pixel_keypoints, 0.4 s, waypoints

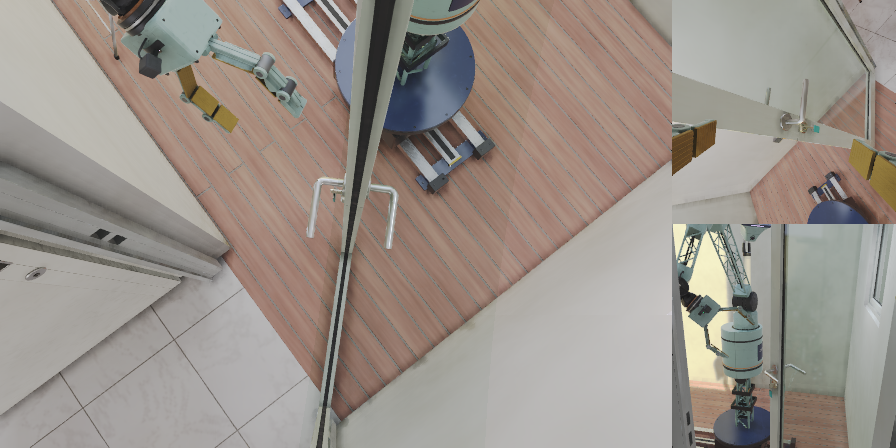R -119 -176 931, 61 53 59, -70 1 72, 176. Camera 1298, 0 -16 -99

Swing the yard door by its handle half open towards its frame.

done
